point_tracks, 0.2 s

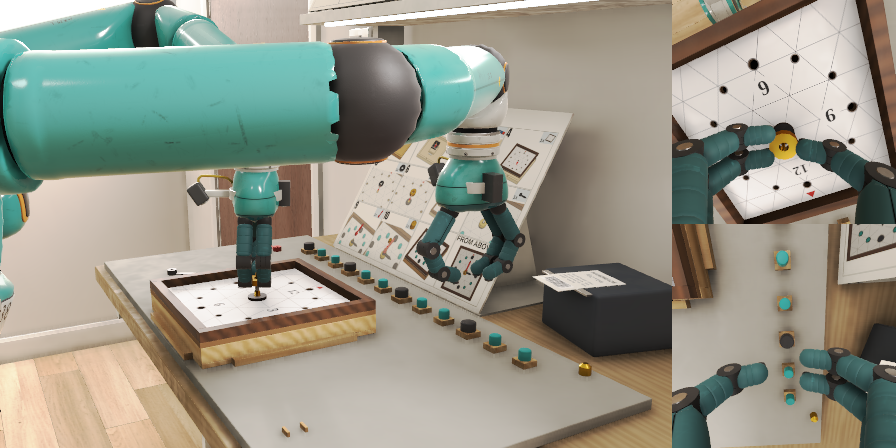R 156 66 845, 1 97 23, 89 -12 45, 26, tips 0 -22 130, 12 21 131, -12 21 131. L -101 75 910, -2 98 22, -4 -22 98, 17, tips 0 19 129, 12 -15 131, -12 -15 131. Base. Camera 337, -1 -97 -22
0: (470.9, 178.7, 0.817)
1: (451.6, 282.1, 0.835)
2: (483.1, 276.2, 0.855)
3: (0.000, -0.022, 0.130)
4: (0.012, 0.021, 0.131)
5: (-0.012, 0.021, 0.131)
10: (255.2, 189.2, 0.884)
11: (256.6, 278.1, 0.928)
12: (254.8, 286.8, 0.892)
13: (0.000, 0.019, 0.129)
14: (0.012, -0.015, 0.131)
15: (-0.012, -0.015, 0.131)
base: (0.000, 0.000, 0.000)

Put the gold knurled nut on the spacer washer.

0: (470.9, 178.7, 0.817)
1: (451.4, 282.1, 0.835)
2: (483.2, 276.2, 0.856)
4: (0.012, 0.022, 0.131)
5: (-0.012, 0.022, 0.131)
10: (255.3, 194.0, 0.885)
11: (256.5, 284.2, 0.922)
12: (255.3, 289.6, 0.900)
13: (0.000, 0.015, 0.128)
14: (0.012, -0.011, 0.129)
15: (-0.012, -0.011, 0.129)
